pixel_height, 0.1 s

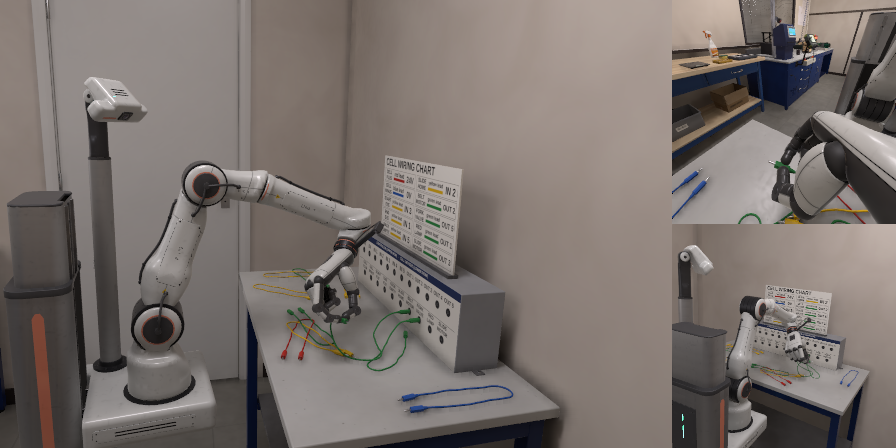R 32 463 1089, 29 84 -46, -85 0 -53, 0, tips 25 53 154, 26 78 156, 9 64 88, -14 62 79, -31 60 72. Base. Camera 573, 1 20 98, 100 -4 0

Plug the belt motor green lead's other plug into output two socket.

R348318113498481498501t504519490i504483489m500501500r500499499l501500500
